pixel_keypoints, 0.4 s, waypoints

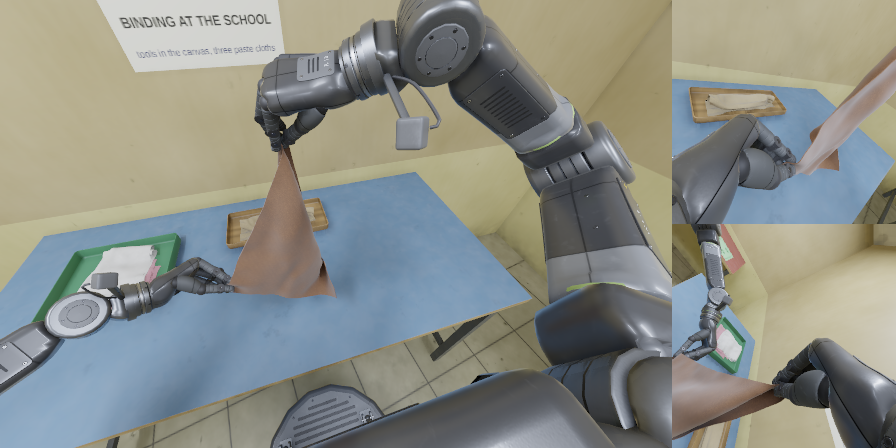R -81 -122 338, -40 27 88, -92 -10 -39, 0, tips 14 44 125, 22 52 126, 4 49 126, -13 47 122, -28 49 109. L -236 133 507, 86 35 37, 2 71 -71, 0, tips 15 -39 125, 22 -50 126, 3 -47 126, -13 -47 121, -28 -49 109. Base. Camera 673, 0 -69 -72

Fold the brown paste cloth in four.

R472279556470383553456377564t502518493i498488496m501495498r500500500l500500500 L328544492386583495389568504t502482494i498510496m501504497r500499500l500500500 B500500500
